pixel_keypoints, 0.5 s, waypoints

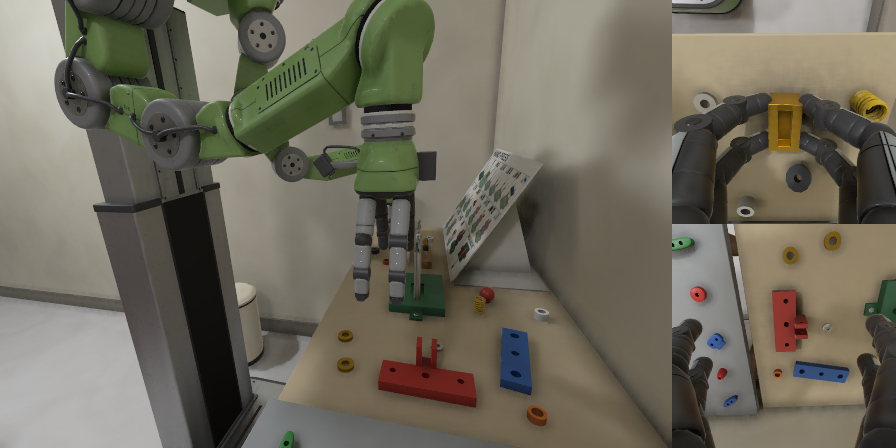R 67 48 396, 6 96 28, 29 -29 91, 126, tips 18 -74 147, 18 74 147, -18 74 147, -18 -74 147. L 173 16 1045, 5 96 28, 30 -29 91, 20, tips 18 18 146, 18 -17 145, -18 -17 145, -18 18 146. Base. Camera 345, -6 -96 -28

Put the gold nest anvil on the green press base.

R551412500t500500500i500500500m500500500r500500500 L559371443560428440559430453t500478490i500531485m500532484r500467483 B500500500
